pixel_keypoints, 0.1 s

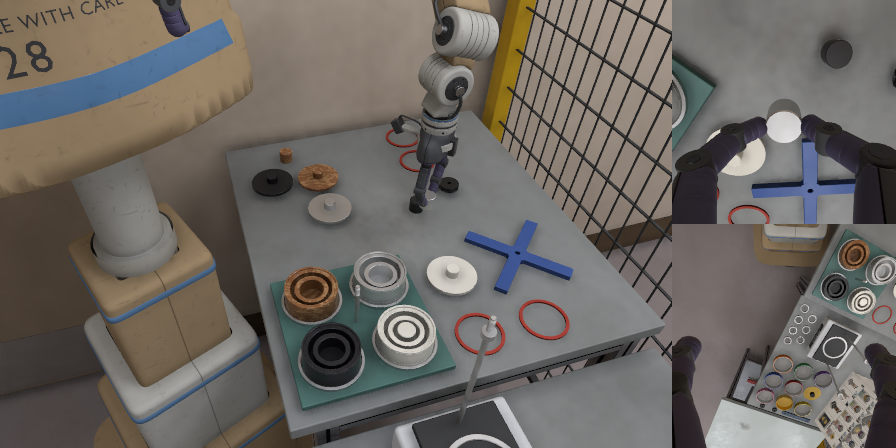R -178 -123 355, 0 73 69, 78 -44 45, 126, tips 0 -74 146, 0 74 147. L 174 -57 977, 1 72 69, 53 -59 61, 24, tips 0 21 146, 0 -20 146. Base. Camera 740, -1 -72 -69

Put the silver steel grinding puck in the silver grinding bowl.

R161065499133281500339191499 L593379476588452475583466482t500489496i500516494 B500500500
